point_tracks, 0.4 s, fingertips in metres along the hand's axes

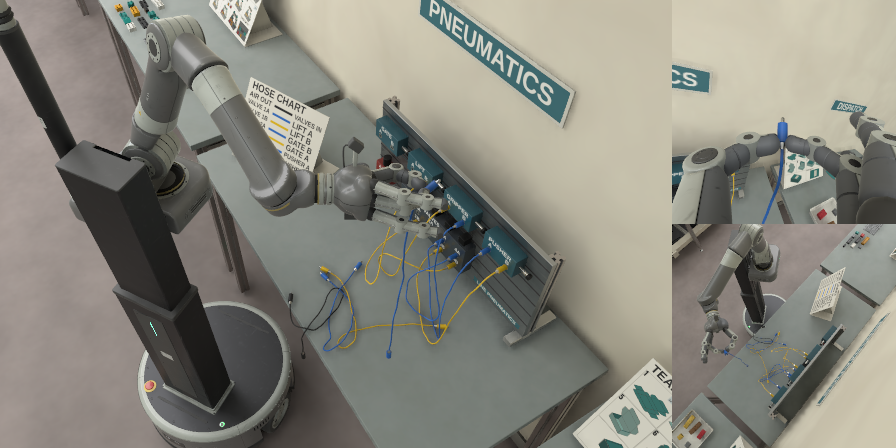R 169 -63 1114, 100 1 6, 4 57 -82, 6, tips 0 -17 159, 30 94 176, 0 12 161, -30 94 177. Base. Camera 1515, -2 -64 -76
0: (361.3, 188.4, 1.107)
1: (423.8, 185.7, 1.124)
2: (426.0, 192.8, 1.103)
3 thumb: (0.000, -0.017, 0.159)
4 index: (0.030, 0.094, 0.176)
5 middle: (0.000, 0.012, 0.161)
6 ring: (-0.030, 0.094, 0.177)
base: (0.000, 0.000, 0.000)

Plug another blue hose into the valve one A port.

0: (361.3, 188.4, 1.107)
1: (424.0, 186.5, 1.122)
2: (425.7, 192.0, 1.106)
3 thumb: (0.000, -0.007, 0.152)
4 index: (0.030, 0.095, 0.176)
5 middle: (0.000, -0.005, 0.150)
